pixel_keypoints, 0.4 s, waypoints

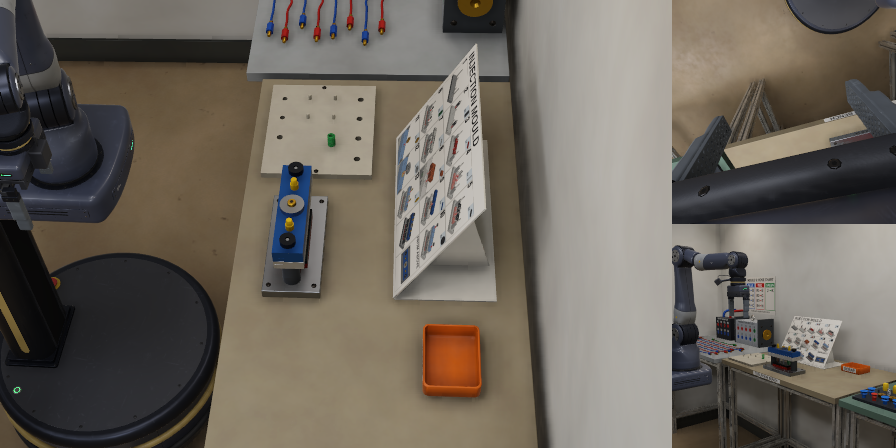R -483 -48 1601, 4 64 77, 8 -77 64, 110. Base. Camera 1523, -4 -64 -77

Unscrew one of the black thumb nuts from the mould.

R180378500 B555411500
